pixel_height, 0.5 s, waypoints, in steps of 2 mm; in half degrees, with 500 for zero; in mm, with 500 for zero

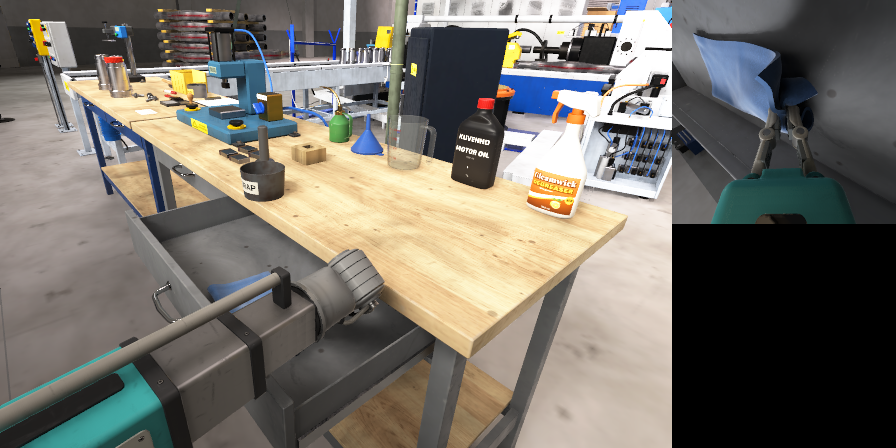R -44 476 543, -39 81 45, 52 59 -62, 5. Camera 1277, 1 45 89, 100 -2 0

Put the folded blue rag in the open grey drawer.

R318340389478500481527
